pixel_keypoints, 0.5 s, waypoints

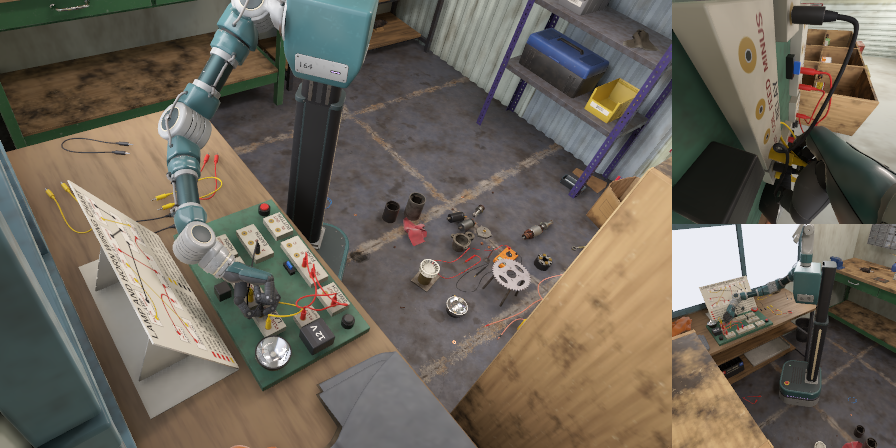R -156 205 1085, 27 96 -6, 90 -23 37, 0, tips 15 36 105, 19 53 107, 7 45 62, -10 43 56, -22 42 51. Base. Camera 1791, 14 -66 -74

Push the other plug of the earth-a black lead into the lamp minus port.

R414562508424643509432639509t505513494i503487491m500500501r500500500l500500500 B500500500
